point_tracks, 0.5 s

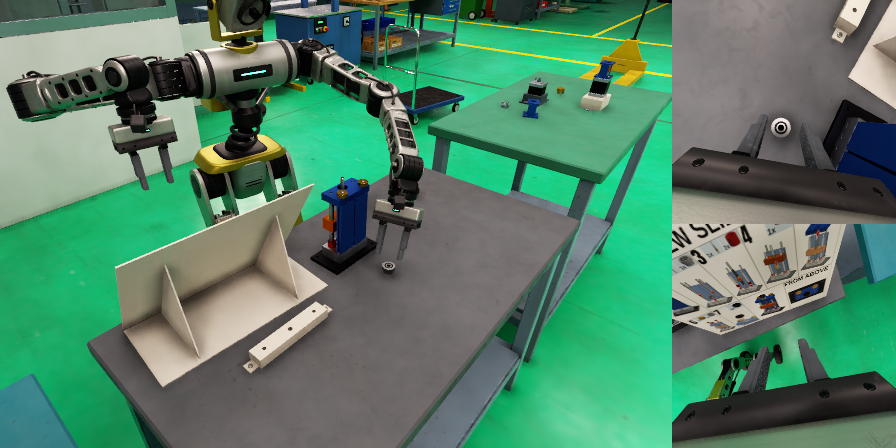R -367 -90 887, 8 89 45, -81 32 -49, 40. L 132 68 1064, -19 96 18, -89 -25 39, 45. Base. Camera 703, 0 -84 -55
0: (139.1, 120.9, 0.833)
1: (170.3, 175.3, 0.902)
2: (140.9, 183.2, 0.872)
10: (399.3, 203.3, 1.042)
11: (376.3, 247.2, 1.076)
12: (401.1, 254.5, 1.051)
base: (0.000, 0.000, 0.000)

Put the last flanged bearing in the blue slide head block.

10: (397.9, 215.8, 1.061)
11: (374.1, 258.1, 1.097)
12: (401.1, 266.3, 1.069)
